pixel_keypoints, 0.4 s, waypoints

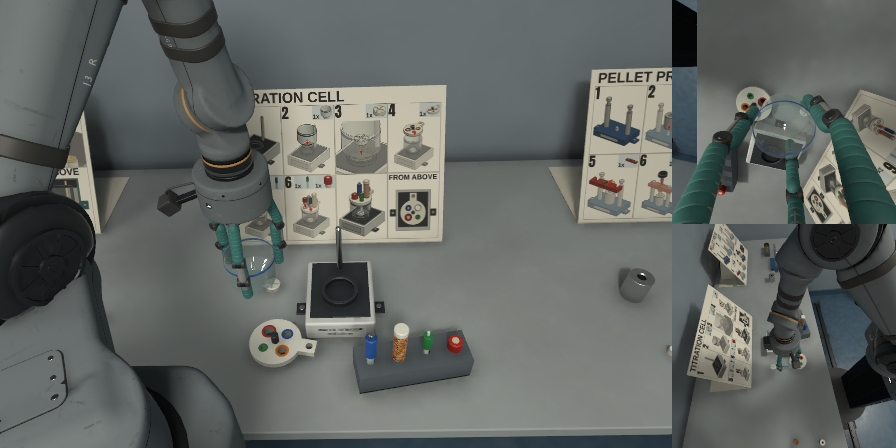R -135 69 774, 3 73 68, -86 -33 38, 78. Base. Camera 702, -3 -73 -69

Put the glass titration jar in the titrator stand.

R474470503502569507457542500 B500500500
